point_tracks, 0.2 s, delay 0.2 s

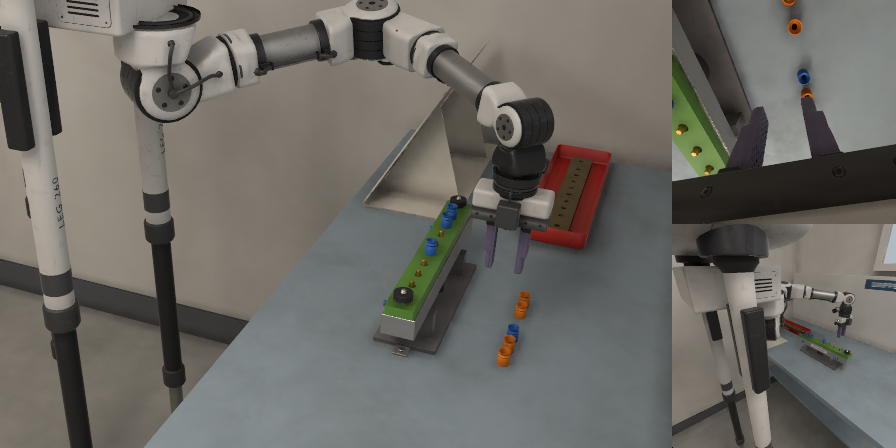R 255 56 1311, -3 88 48, 93 20 -30, 34. Base. Camera 797, 3 -88 -47
0: (513.7, 189.0, 1.253)
1: (486.0, 256.4, 1.319)
2: (521.3, 263.8, 1.302)
base: (0.000, 0.000, 0.000)

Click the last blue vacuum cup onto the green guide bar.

0: (525.0, 239.0, 1.275)
1: (497.9, 303.0, 1.340)
2: (532.7, 310.7, 1.324)
